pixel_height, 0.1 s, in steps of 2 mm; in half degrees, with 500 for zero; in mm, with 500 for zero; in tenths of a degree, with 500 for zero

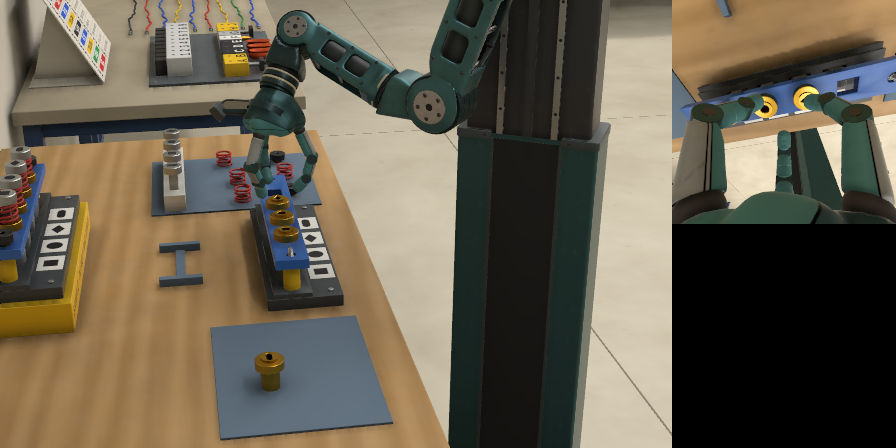R -107 646 1661, -1 100 0, 57 1 82, 55, tips 0 -36 153, 31 18 153, -31 18 152. Base. Camera 1627, -1 40 92, 100 1 0

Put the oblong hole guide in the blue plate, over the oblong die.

R274193494500500500503t500499500i501501500m499501500 B500500500
